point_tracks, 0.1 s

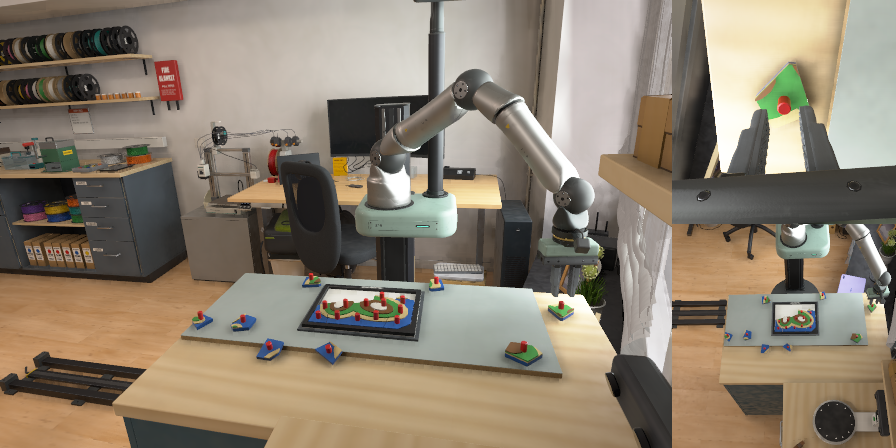R 518 152 985, 7 95 31, -99 2 13, 24. Base. Camera 544, -6 -95 -31
0: (567.4, 240.4, 0.948)
1: (572.2, 289.6, 0.982)
2: (551.9, 289.6, 0.988)
base: (0.000, 0.000, 0.000)

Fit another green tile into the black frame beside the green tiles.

0: (566.4, 246.8, 0.952)
1: (571.1, 295.5, 0.986)
2: (551.0, 295.6, 0.992)
